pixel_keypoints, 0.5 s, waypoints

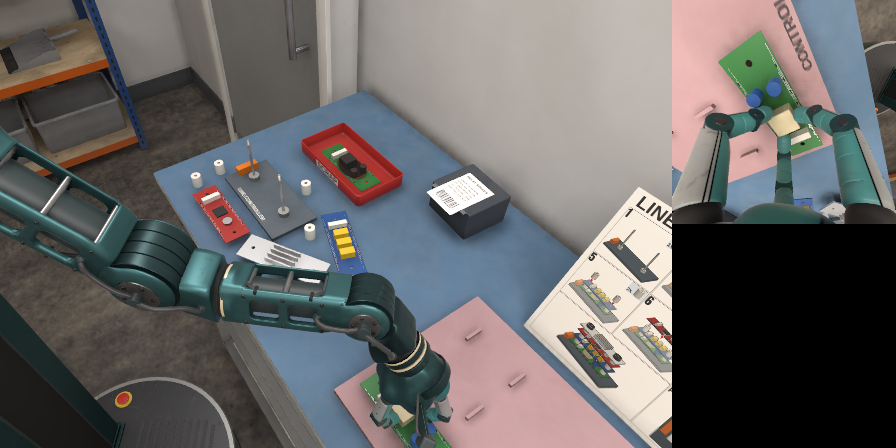R 104 278 751, 1 67 74, -90 -32 30, 31, tips 0 -24 152, 18 11 152, -22 13 152. Base. Camera 790, -1 -67 -74

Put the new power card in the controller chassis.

R555636498560708501538693495t500508498i494497497m509495496 B500500500
